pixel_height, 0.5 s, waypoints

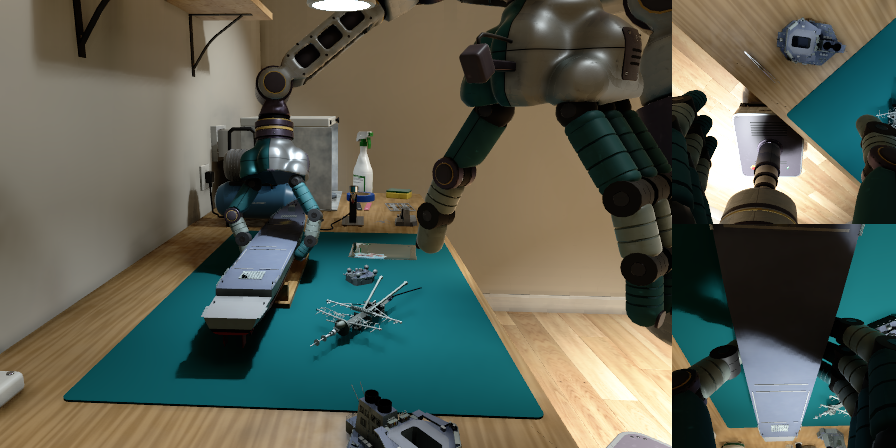R -127 298 1059, 3 97 -24, 100 -3 -1, 88, tips 0 -62 232, 37 53 234, 0 54 234, -37 54 235. L 191 140 482, 0 100 0, -67 0 75, 202, tips 0 120 232, 37 -117 234, 0 -117 234, -37 -117 234. Camera 370, 0 23 97, 100 -1 0

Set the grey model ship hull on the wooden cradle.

R275230107500500500544t500478500i500526500m500525500r500525500 L528252230500500500500
